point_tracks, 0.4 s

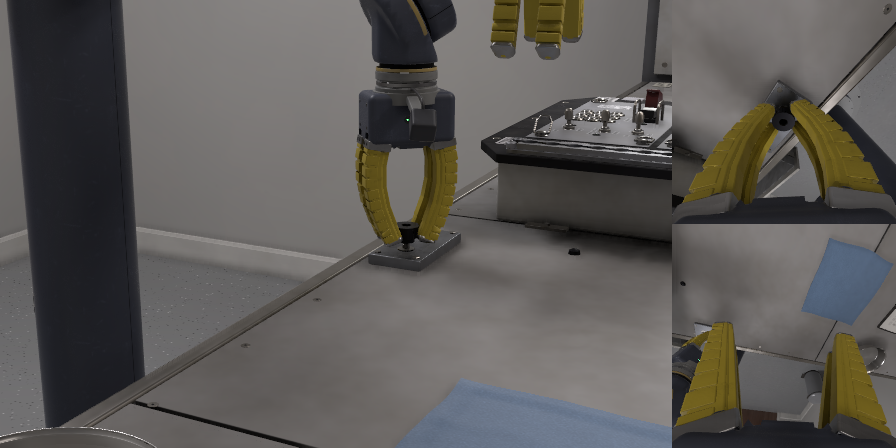R 152 -131 727, 0 96 27, -33 25 -91, 110. L 74 12 1041, 1 97 25, -98 6 -20, 18. Camera 1103, 0 -96 -27
0: (548.2, -123.3, 0.695)
1: (550.4, 40.2, 0.786)
2: (525.9, 56.0, 0.667)
10: (405.2, 122.5, 1.012)
11: (387.5, 235.6, 1.037)
12: (421.8, 233.3, 1.045)

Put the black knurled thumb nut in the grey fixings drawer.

0: (548.3, -123.3, 0.695)
1: (550.5, 40.2, 0.786)
2: (526.0, 56.0, 0.668)
10: (405.4, 122.5, 1.012)
11: (395.8, 235.1, 1.039)
12: (413.9, 233.9, 1.043)
